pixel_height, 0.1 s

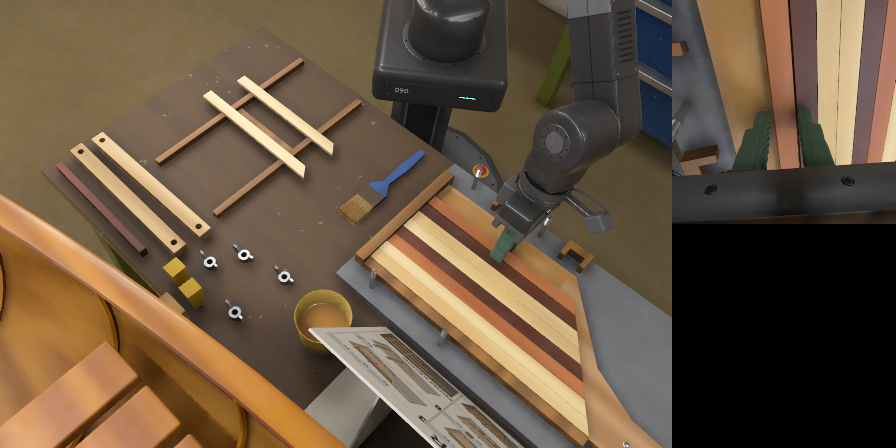R 268 800 455, -16 98 -16, -68 -22 -70, 24. Base. Camera 846, 2 85 53, 100 -2 0

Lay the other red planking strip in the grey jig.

R503248047 B500500500
